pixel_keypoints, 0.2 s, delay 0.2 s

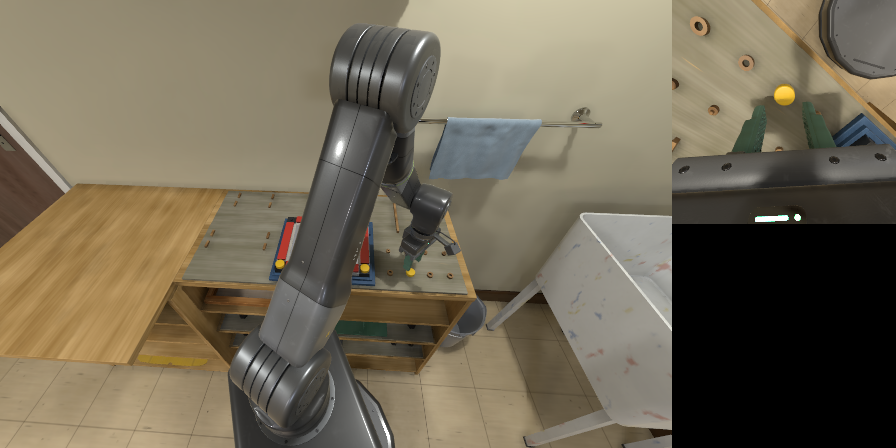R 222 109 779, 0 70 72, -75 47 -46, 39. Base. Camera 1486, 0 -69 -72

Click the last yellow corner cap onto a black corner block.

R583515504580548504568564504 B500500500
